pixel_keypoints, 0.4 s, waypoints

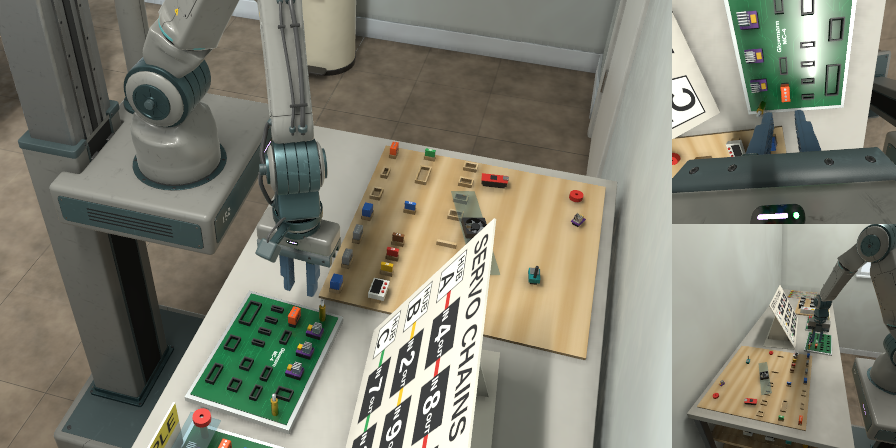R -53 90 1248, 0 74 67, -94 -23 25, 26. Base. Camera 1835, 0 -74 -67

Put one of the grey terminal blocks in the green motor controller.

R508435572521526569494517567 B500500500
